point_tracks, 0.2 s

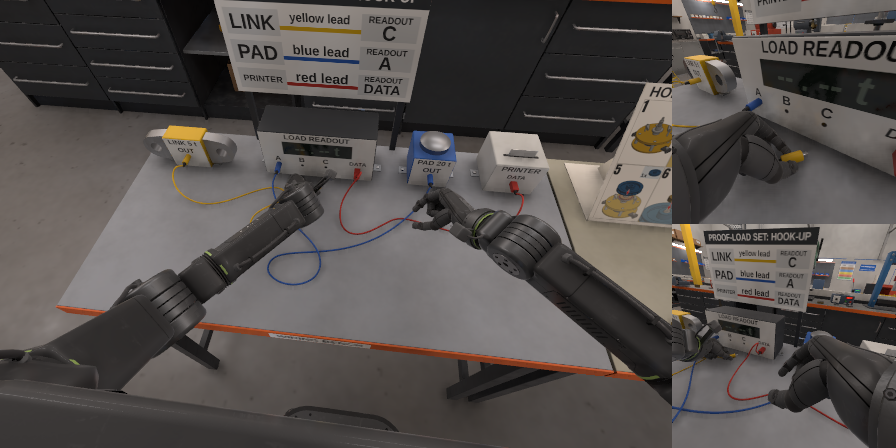R 155 -15 615, -60 26 76, 12 -91 41, 11, tips 12 22 105, 13 56 106, 6 36 62, -8 34 55, -18 33 50. L -56 -87 816, 42 8 90, 73 56 -39, 3, tips 13 -28 105, 13 -51 106, 6 -37 57, -8 -35 51, -18 -34 46. Base. Head 7 56. Camera 1487, 0 -56 -83
0: (475.5, 194.6, 0.524)
1: (416.7, 222.8, 0.608)
2: (417.0, 207.9, 0.621)
3: (0.012, 0.022, 0.105)
4: (0.013, 0.056, 0.106)
5: (0.006, 0.036, 0.062)
6: (-0.008, 0.034, 0.055)
7: (-0.018, 0.033, 0.050)
10: (286.0, 179.0, 0.707)
11: (315.8, 190.9, 0.811)
12: (309.4, 186.2, 0.820)
13: (0.013, -0.028, 0.105)
14: (0.013, -0.051, 0.106)
15: (0.006, -0.037, 0.057)
16: (-0.008, -0.035, 0.051)
17: (-0.018, -0.034, 0.046)
base: (0.000, 0.000, 0.000)
head: (0.119, 0.970)

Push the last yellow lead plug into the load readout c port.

0: (475.5, 194.6, 0.524)
1: (416.7, 222.7, 0.608)
2: (417.0, 207.9, 0.621)
5: (0.005, 0.036, 0.062)
10: (284.8, 178.6, 0.700)
11: (314.7, 190.2, 0.804)
12: (309.0, 186.1, 0.812)
13: (0.013, -0.035, 0.103)
14: (0.014, -0.044, 0.104)
15: (0.006, -0.036, 0.057)
17: (-0.017, -0.034, 0.046)
